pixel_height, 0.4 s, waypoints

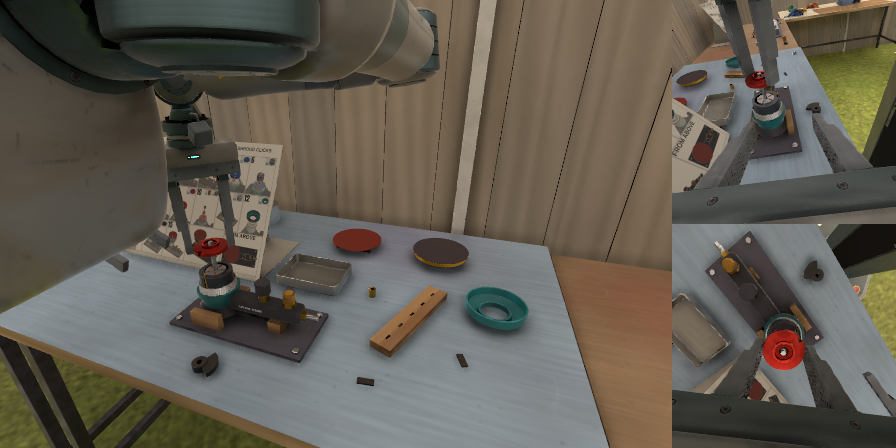R -222 276 537, 0 100 0, -92 0 -40, 56. L -351 301 553, 84 40 -36, -39 -1 -92, 78. Base. Camera 431, -1 42 91, 100 2 0

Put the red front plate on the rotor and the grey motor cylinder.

R210244147500500500495
